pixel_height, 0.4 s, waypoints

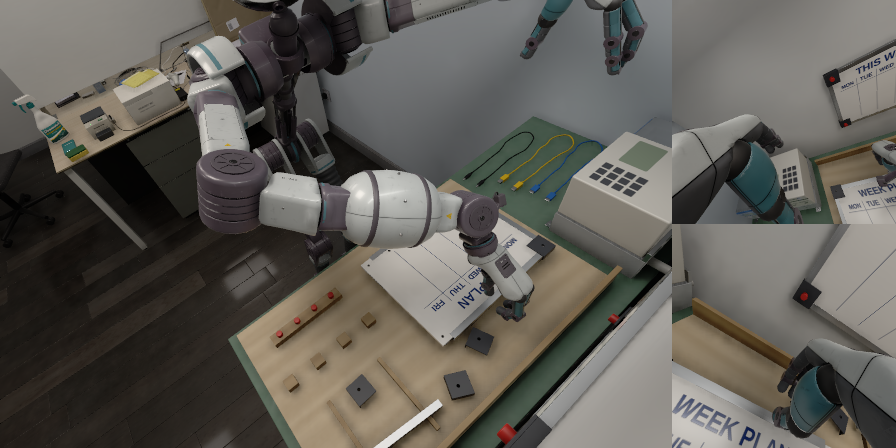R 234 794 398, -5 100 7, 56 8 -82, 24, tips 21 36 153, 30 80 154, 6 81 154. L 357 371 640, 0 100 0, -78 0 62, 119, tips 22 14 152, 30 -130 154, 6 -130 154. Base. Camera 891, -13 76 64, 98 18 0

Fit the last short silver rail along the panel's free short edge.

R460344095497502498501t500500500i500500500m500500500 L570055520 B500500500
